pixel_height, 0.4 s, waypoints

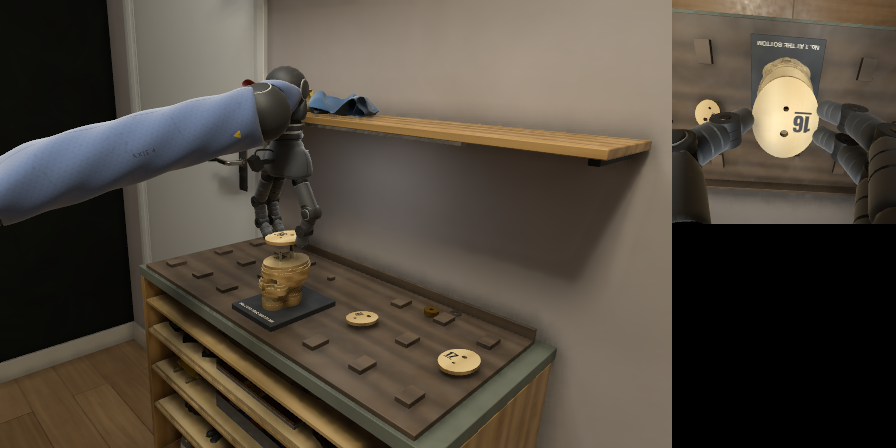R -82 274 870, 2 100 1, -71 0 70, 60, tips 0 -41 176, 15 41 178, -15 41 178. Base. Camera 441, 1 28 96, 100 -4 0

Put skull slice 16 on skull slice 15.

R286234161500500500485t500513497i500488498m500488498 B500500500
